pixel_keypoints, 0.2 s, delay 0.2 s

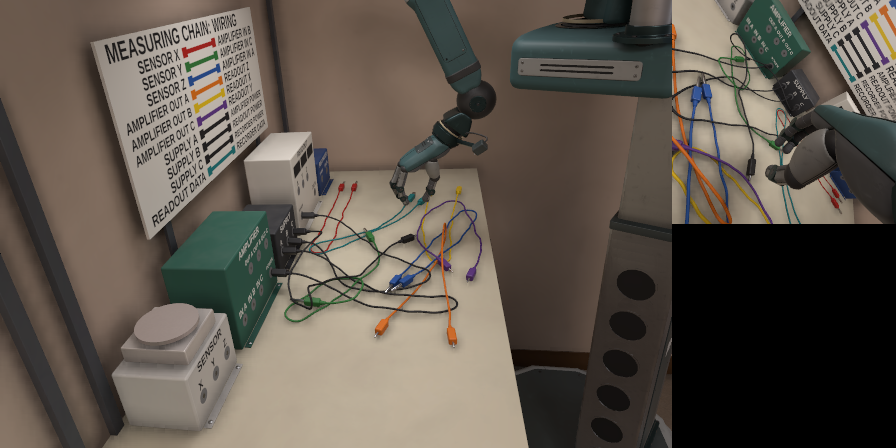R 175 -59 1106, 5 82 56, -100 6 0, 29, tips 15 26 124, 24 70 125, 7 70 125. Base. Camera 567, -9 -89 -44

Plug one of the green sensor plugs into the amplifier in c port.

R575395537577476510559471520t500500500i500497500m500498501
